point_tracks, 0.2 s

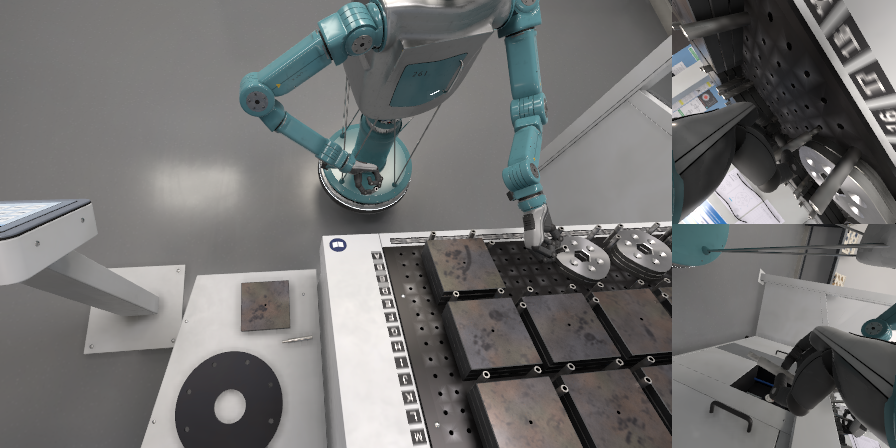R 131 -106 1273, 37 87 31, 84 -46 28, 2, tips 18 34 106, 18 57 108, 6 45 63. L 566 76 944, 81 56 13, 51 -81 30, 2, tips 18 -34 106, 19 -56 108, 6 -45 63. Base. Camera 1217, 10 -37 -92
0: (361.0, 159.5, 1.235)
1: (370.7, 193.4, 1.270)
2: (375.8, 190.7, 1.276)
3: (0.018, 0.034, 0.106)
4: (0.018, 0.057, 0.108)
5: (0.006, 0.045, 0.063)
10: (522.8, 226.2, 0.928)
11: (559.5, 249.3, 0.947)
12: (556.7, 256.4, 0.941)
13: (0.018, -0.034, 0.106)
14: (0.019, -0.056, 0.108)
15: (0.006, -0.045, 0.063)
base: (0.000, 0.000, 0.000)

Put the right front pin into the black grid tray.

0: (361.0, 159.5, 1.235)
1: (370.9, 193.3, 1.270)
2: (375.6, 190.7, 1.275)
3: (0.018, 0.042, 0.102)
4: (0.020, 0.048, 0.102)
10: (522.4, 226.7, 0.929)
11: (559.5, 250.1, 0.947)
12: (557.0, 256.7, 0.940)
13: (0.017, -0.041, 0.103)
14: (0.021, -0.047, 0.102)
